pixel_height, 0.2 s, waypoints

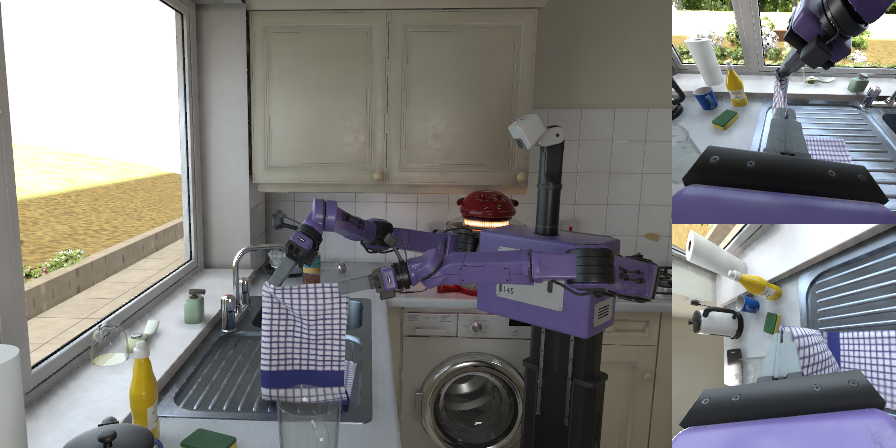R -141 339 1283, -54 70 -47, -6 52 85, 2. L 21 349 1270, -97 23 4, 8 17 98, 3. Camera 634, 0 15 99, 100 0 0

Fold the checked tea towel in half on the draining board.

R270286295495503504501 L342291288518491502498
